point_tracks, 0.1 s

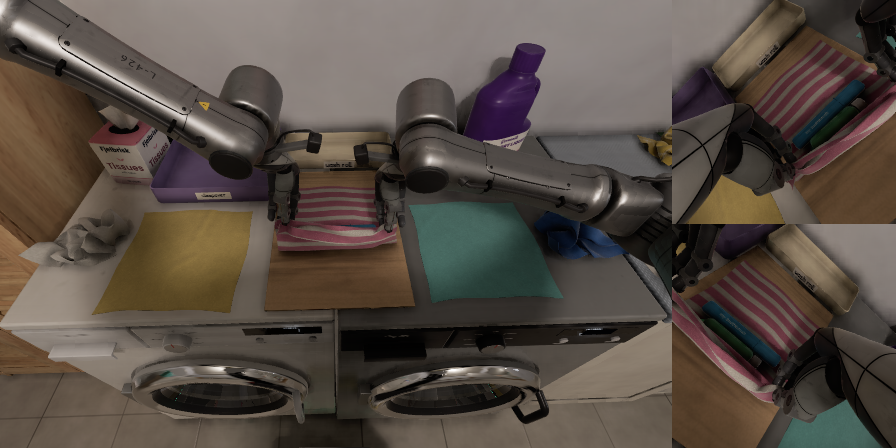R 99 1 610, 5 90 43, -11 -42 90, 0, tips 18 46 132, 25 62 134, 6 64 135, -11 59 132. L -95 -12 607, -5 91 41, -11 40 -91, 0, tips 18 -48 132, 26 -61 135, 6 -58 134, -11 -56 131. Base. Head 0 49. Camera 552, 0 -66 -75
0: (389.3, 160.5, 0.559)
1: (389.3, 225.8, 0.601)
2: (386.6, 221.3, 0.619)
3: (0.018, 0.046, 0.132)
4: (0.025, 0.062, 0.134)
5: (0.006, 0.064, 0.135)
6: (-0.011, 0.059, 0.132)
10: (283.3, 152.6, 0.559)
11: (282.6, 218.9, 0.598)
12: (285.3, 214.8, 0.617)
13: (0.018, -0.048, 0.132)
14: (0.026, -0.061, 0.135)
15: (0.006, -0.058, 0.134)
16: (-0.011, -0.056, 0.131)
base: (0.000, 0.000, 0.000)
head: (0.000, 0.851)

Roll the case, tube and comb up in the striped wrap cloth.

0: (387.3, 157.3, 0.570)
1: (388.3, 222.3, 0.608)
2: (385.7, 218.3, 0.627)
3: (0.019, 0.058, 0.127)
4: (0.023, 0.054, 0.131)
5: (0.006, 0.059, 0.133)
10: (284.7, 150.0, 0.572)
11: (283.6, 215.7, 0.608)
12: (286.2, 212.1, 0.626)
13: (0.019, -0.060, 0.127)
14: (0.023, -0.050, 0.131)
15: (0.006, -0.055, 0.133)
16: (-0.012, -0.056, 0.131)
